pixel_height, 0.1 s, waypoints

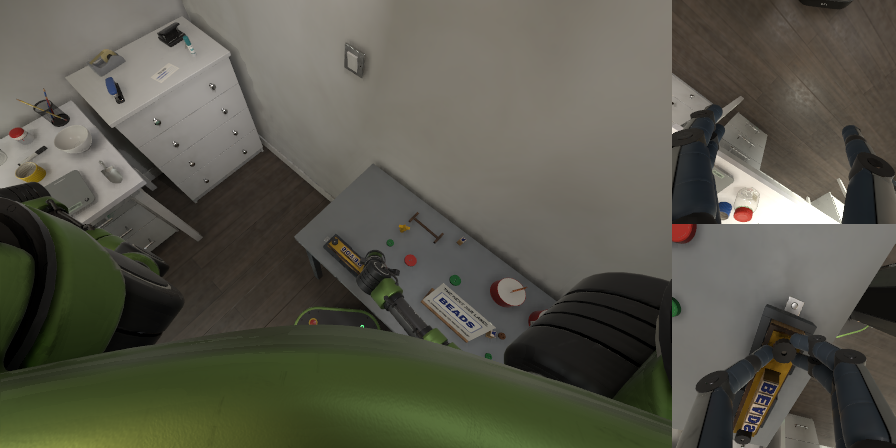R 123 963 215, 0 100 -2, -28 -2 -96, 17, tips 0 -19 145, 12 15 146, -12 14 146. L -720 767 216, 0 100 0, -8 0 -100, 126, tips 0 75 145, 12 -74 147, -12 -74 147. Base. Camera 1029, 0 92 39, 100 0 0

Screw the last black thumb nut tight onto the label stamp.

R369271067501594499486t500511496i500492497m500493498 L091257262500500500500 B500500501
